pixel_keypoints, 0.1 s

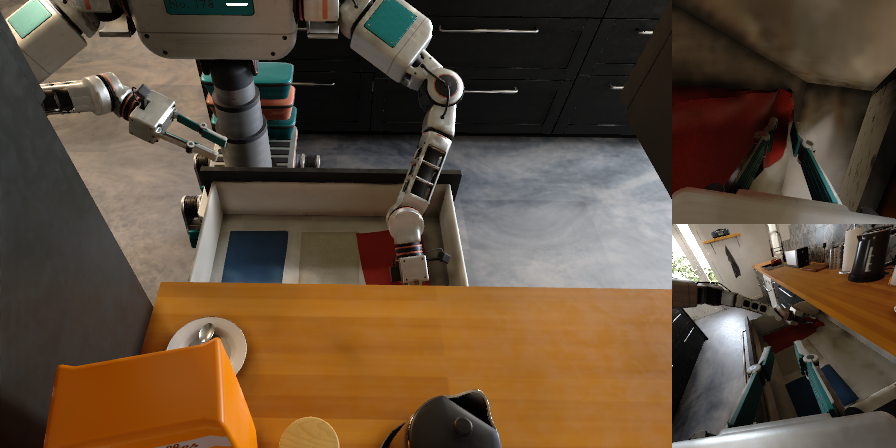R -277 -176 1121, 90 42 13, -27 75 -60, 36. L 198 255 1159, 13 99 -9, 0 -9 -100, 25. Camera 1791, 0 -63 -77

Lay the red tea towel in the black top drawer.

R329348500383371500373395500 L577584496585662492581658499
